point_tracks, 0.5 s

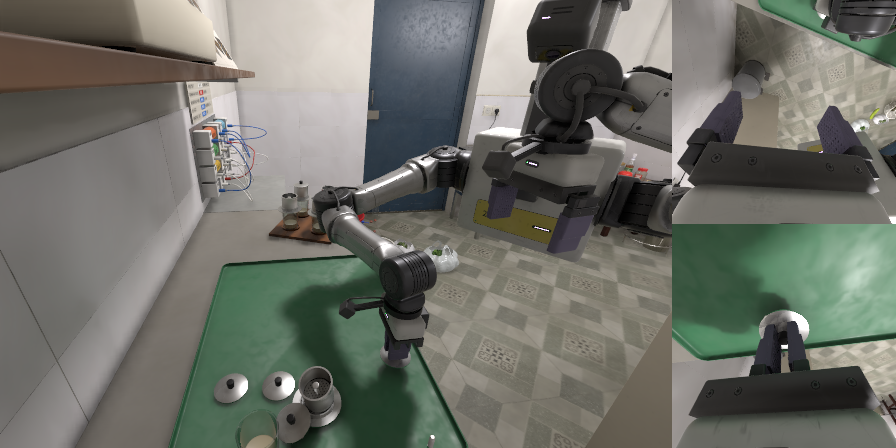R 118 243 600, -2 90 43, -16 -42 89, 12. L 266 1 424, -2 90 43, -30 -42 86, 94. Base. Camera 1329, 2 -90 -43
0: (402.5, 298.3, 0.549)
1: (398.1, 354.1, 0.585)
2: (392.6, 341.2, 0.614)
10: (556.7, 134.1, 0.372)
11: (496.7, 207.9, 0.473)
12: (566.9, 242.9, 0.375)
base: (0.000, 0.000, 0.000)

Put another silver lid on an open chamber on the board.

0: (391.9, 254.1, 0.586)
1: (388.1, 308.3, 0.625)
2: (384.0, 299.7, 0.649)
10: (556.5, 134.2, 0.373)
11: (496.6, 208.0, 0.474)
12: (566.6, 242.9, 0.376)
